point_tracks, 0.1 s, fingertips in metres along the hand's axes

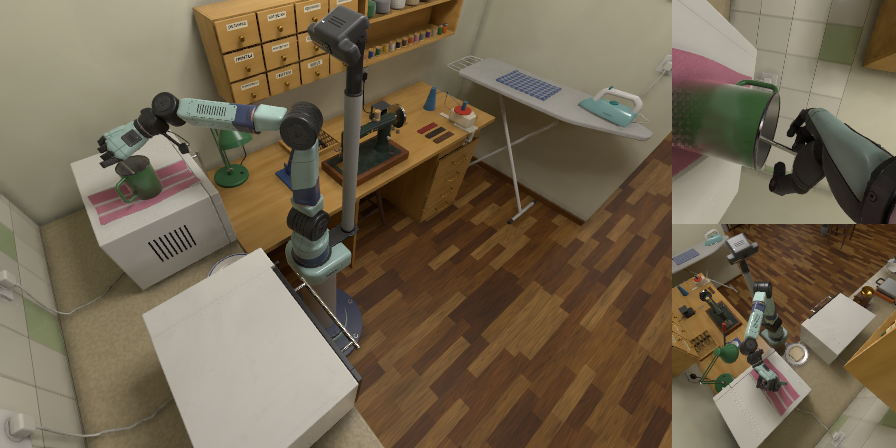R -661 -197 917, -83 18 53, -28 69 -67, 27, tips 16 18 106, 16 76 107, 6 43 74, -10 40 66, -21 39 60. Camera 711, 0 -64 -77
0: (131.0, 143.7, 0.854)
1: (117.3, 152.3, 0.932)
2: (105.2, 160.9, 0.901)
3 thumb: (0.016, 0.018, 0.106)
4 index: (0.016, 0.076, 0.107)
5 middle: (0.006, 0.043, 0.074)
6 ring: (-0.010, 0.040, 0.066)
7 little: (-0.021, 0.039, 0.060)

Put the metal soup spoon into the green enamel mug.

0: (131.1, 143.8, 0.853)
1: (117.2, 152.2, 0.932)
2: (105.1, 160.9, 0.901)
3 thumb: (0.016, 0.017, 0.106)
7 little: (-0.021, 0.039, 0.059)
